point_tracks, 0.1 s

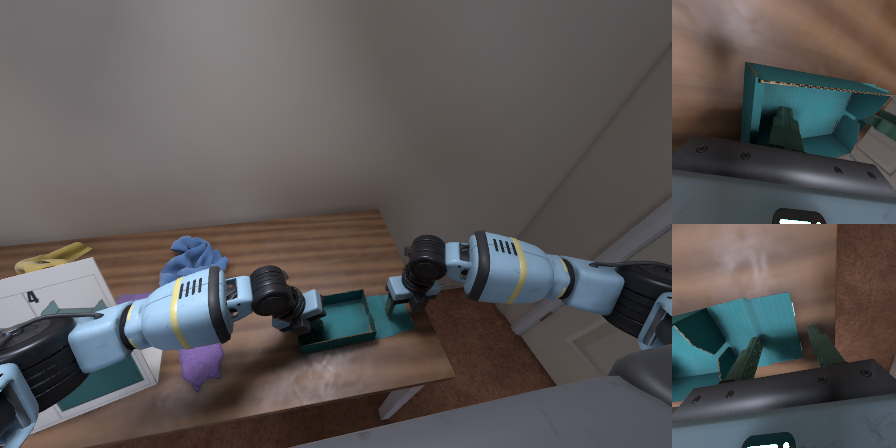R 174 223 591, -5 74 67, 98 -8 17, 65. L -45 255 568, 40 62 68, 90 -41 -15, 0. Base. Camera 587, 0 -74 -68
0: (414.2, 281.4, 0.511)
1: (385.9, 309.7, 0.584)
2: (415.9, 305.0, 0.598)
10: (292.3, 306.1, 0.487)
11: (320.7, 322.3, 0.567)
12: (313.7, 325.0, 0.570)
base: (0.000, 0.000, 0.000)

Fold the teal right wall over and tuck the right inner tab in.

0: (414.1, 281.1, 0.512)
1: (385.8, 309.4, 0.585)
2: (415.8, 304.8, 0.599)
10: (293.2, 309.0, 0.496)
11: (320.6, 325.0, 0.575)
12: (313.7, 327.6, 0.578)
